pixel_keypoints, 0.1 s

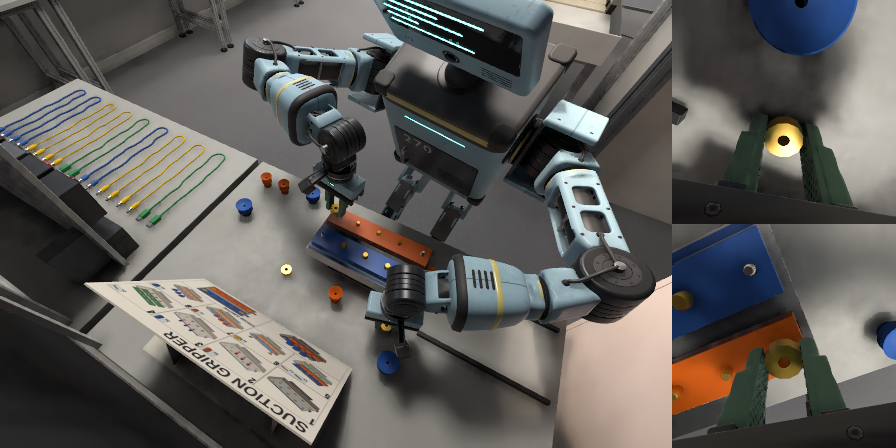R 0 -39 757, -5 58 82, -78 -53 33, 26. L 116 234 715, -3 57 82, -97 -21 11, 27. Base. Camera 729, 3 -58 -82

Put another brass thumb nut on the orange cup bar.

R503421507506478509495468505 L559622500541647499557652501 B500500500
